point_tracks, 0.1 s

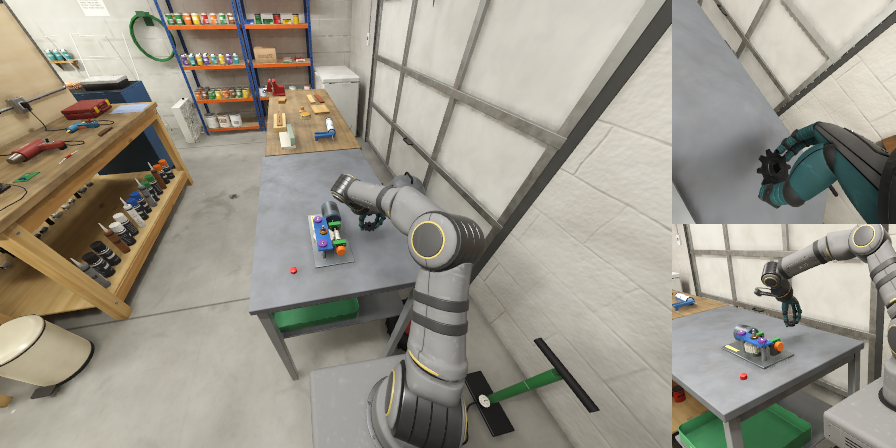R 117 5 770, 0 72 69, 92 -27 29, 42, tips 13 11 105, 20 66 106, 6 65 105. Base. Camera 627, 0 -72 -69
0: (373.3, 196.3, 0.687)
1: (361.1, 226.9, 0.761)
2: (376.8, 222.0, 0.779)
3: (0.013, 0.011, 0.105)
4: (0.020, 0.066, 0.106)
5: (0.006, 0.065, 0.105)
base: (0.000, 0.000, 0.000)

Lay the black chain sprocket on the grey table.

0: (390.9, 202.5, 0.710)
1: (379.0, 230.5, 0.788)
2: (391.3, 227.9, 0.797)
3: (0.014, 0.023, 0.103)
4: (0.019, 0.059, 0.105)
5: (0.006, 0.060, 0.104)
